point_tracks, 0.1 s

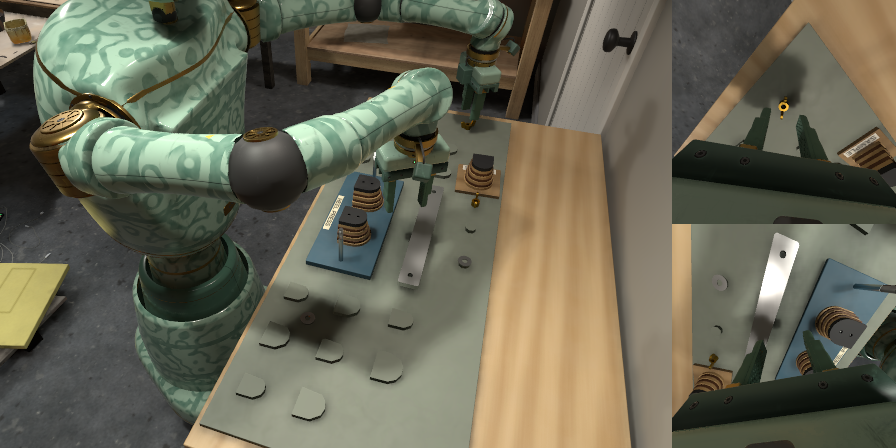R 124 -40 875, 0 71 70, -97 17 -18, 52. L 316 -268 1161, 0 71 70, 24 68 -69, 37. Base. Camera 686, 0 -71 -70
0: (412.6, 144.6, 0.791)
1: (424.0, 197.1, 0.882)
2: (385.5, 203.9, 0.869)
10: (480.0, 60.3, 1.077)
11: (474.8, 115.1, 1.142)
12: (464.5, 102.5, 1.181)
base: (0.000, 0.000, 0.000)

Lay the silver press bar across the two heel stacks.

0: (422.3, 145.3, 0.793)
1: (434.4, 199.9, 0.879)
2: (394.2, 202.4, 0.875)
10: (480.0, 60.4, 1.078)
11: (474.8, 115.1, 1.142)
12: (464.5, 102.5, 1.181)
